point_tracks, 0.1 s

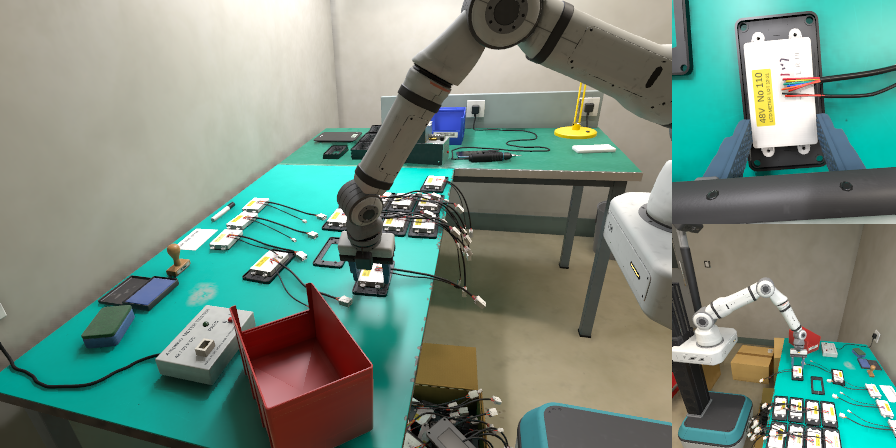R 79 116 934, 16 70 70, 96 5 -26, 57. Camera 541, -8 -90 -43
0: (364.7, 238.7, 0.850)
1: (353.5, 273.6, 0.944)
2: (387.6, 276.3, 0.924)

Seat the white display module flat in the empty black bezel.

0: (364.8, 240.2, 0.852)
1: (356.1, 275.0, 0.944)
2: (385.2, 277.4, 0.927)
